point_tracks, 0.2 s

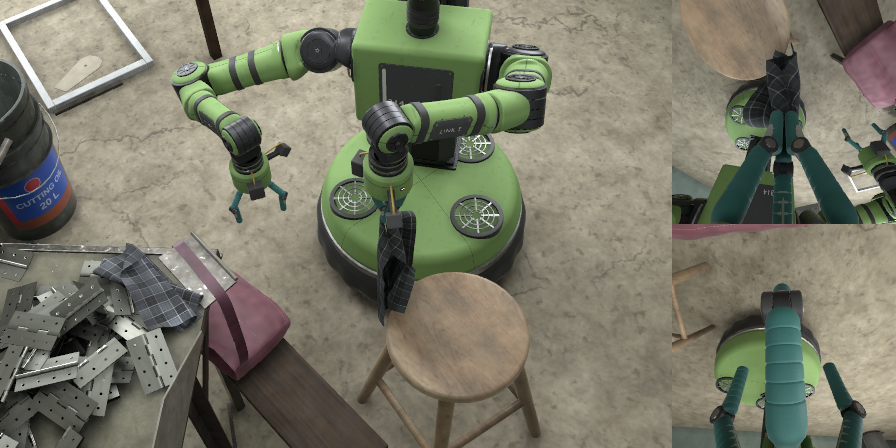R -172 -42 1722, 7 58 81, -97 -15 19, 102. L 95 -16 1379, 7 58 81, -85 45 -25, 4. Camera 1872, -7 -58 -81
0: (249.4, 169.9, 1.624)
1: (284.0, 208.3, 1.710)
2: (231.8, 200.5, 1.733)
10: (387.3, 171.1, 1.281)
11: (382.5, 216.8, 1.376)
12: (393.6, 210.9, 1.382)

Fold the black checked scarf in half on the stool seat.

0: (249.2, 170.0, 1.625)
1: (284.0, 208.3, 1.710)
2: (231.8, 200.6, 1.733)
10: (362.6, 155.0, 1.282)
11: (360.3, 201.5, 1.377)
12: (369.9, 196.4, 1.382)
